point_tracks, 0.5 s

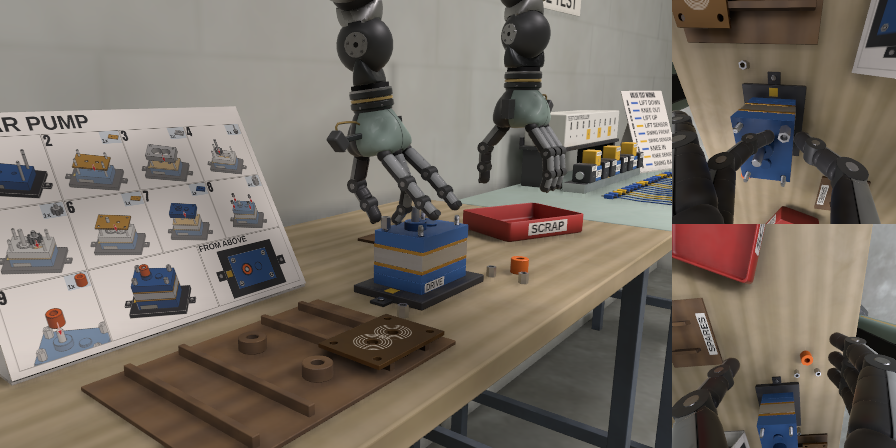R 309 -79 1032, 0 98 21, 74 14 -65, 103, tips 0 -61 145, 23 59 147, 0 59 147, -23 59 147. L 72 -17 868, 14 97 22, -71 -6 70, 22, tips 0 21 145, 23 -101 131, 0 -19 146, -23 -103 129. Base. Camera 287, -1 -98 -21
0: (520.3, 104.8, 1.007)
1: (483.5, 173.5, 1.072)
2: (551.2, 179.8, 0.992)
3: (0.000, -0.061, 0.145)
4: (0.023, 0.059, 0.147)
5: (0.000, 0.059, 0.147)
6: (-0.023, 0.059, 0.147)
10: (374.3, 127.9, 0.842)
11: (373.7, 210.9, 0.883)
12: (396.3, 212.1, 0.853)
13: (0.000, 0.021, 0.145)
14: (0.023, -0.101, 0.131)
15: (0.000, -0.019, 0.146)
16: (-0.023, -0.103, 0.129)
base: (0.000, 0.000, 0.000)

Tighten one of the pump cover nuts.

0: (520.2, 104.8, 1.006)
1: (483.2, 173.4, 1.072)
2: (551.3, 179.8, 0.991)
3: (0.000, -0.062, 0.145)
10: (374.3, 124.8, 0.841)
11: (371.5, 211.5, 0.860)
12: (397.8, 205.9, 0.872)
13: (0.000, 0.020, 0.145)
14: (0.023, -0.103, 0.129)
